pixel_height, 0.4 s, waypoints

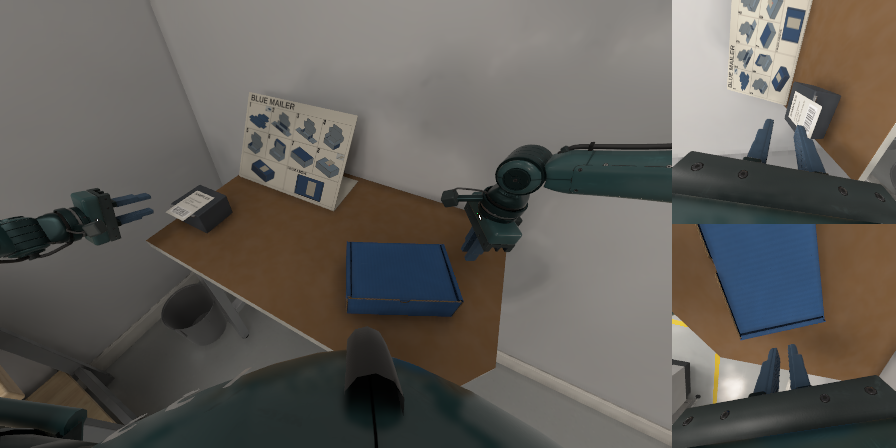R 285 424 334, 0 100 4, 2 -4 100, 13. L -473 413 471, 45 34 83, -16 94 -30, 30. Base. Camera 574, 0 72 70, 100 0 0

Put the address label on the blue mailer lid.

R469250149500500500500 L144203161500500500500 B503512501
